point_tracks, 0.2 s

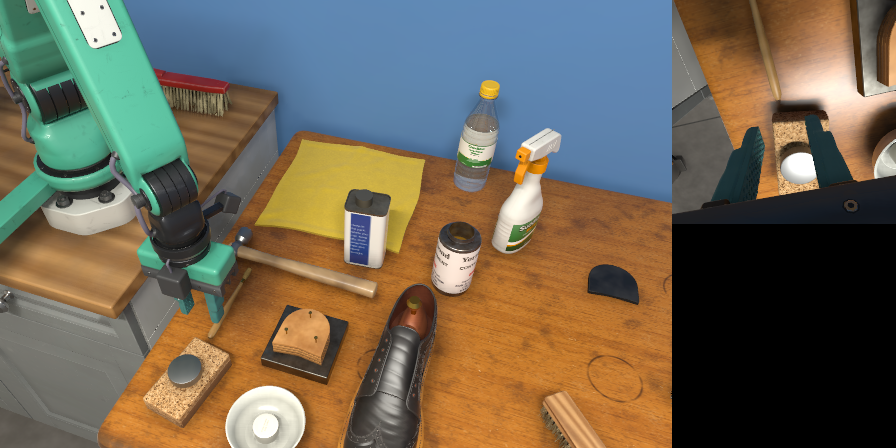R -184 115 753, 0 71 70, 95 23 -23, 35. Camera 1498, 0 -71 -70
0: (183.7, 247.4, 0.669)
1: (182.8, 301.8, 0.759)
2: (218.9, 312.4, 0.747)

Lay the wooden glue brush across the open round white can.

0: (199.3, 229.4, 0.703)
1: (197.3, 283.7, 0.793)
2: (230.4, 293.1, 0.781)
